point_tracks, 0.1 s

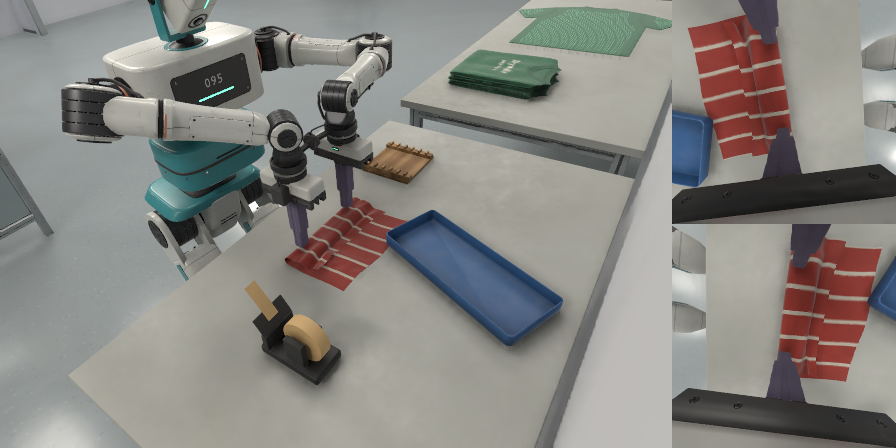R -74 33 953, 8 77 63, 79 33 -51, 0. L 25 -55 1049, 8 78 63, -80 -33 51, 0. Base. Camera 659, -8 -77 -63
0: (292.9, 193.1, 0.878)
1: (297.2, 236.9, 0.959)
2: (304.2, 240.2, 0.948)
10: (342.2, 155.6, 0.974)
11: (342.2, 198.5, 1.054)
12: (349.0, 201.1, 1.044)
base: (0.000, 0.000, 0.000)

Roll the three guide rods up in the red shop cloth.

0: (293.0, 193.1, 0.878)
1: (297.3, 237.0, 0.959)
2: (304.3, 240.3, 0.949)
10: (342.1, 155.7, 0.974)
11: (342.1, 198.5, 1.054)
12: (348.9, 201.1, 1.044)
